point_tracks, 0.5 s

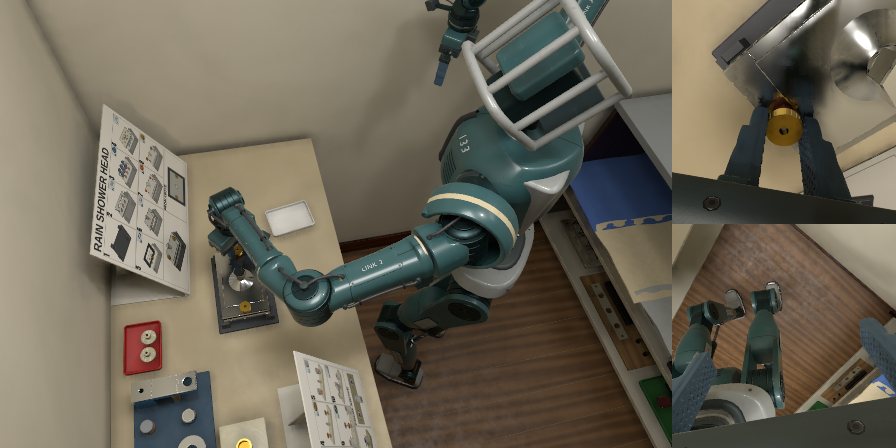R 280 -396 1253, -6 52 85, 46 -75 48, 110. L -248 64 1248, -7 51 86, -62 65 -44, 25. Base. Camera 1195, 6 -52 -85
0: (459.8, 23.9, 1.150)
1: (437.3, 80.7, 1.221)
2: (455.5, 49.9, 1.284)
10: (230.3, 224.4, 1.145)
11: (229.4, 254.9, 1.238)
12: (242.1, 242.8, 1.258)
base: (0.000, 0.000, 0.000)

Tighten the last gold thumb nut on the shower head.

0: (459.7, 23.9, 1.150)
1: (437.2, 80.7, 1.221)
2: (455.5, 50.0, 1.284)
10: (230.5, 224.2, 1.145)
11: (230.7, 258.7, 1.233)
12: (240.8, 238.9, 1.263)
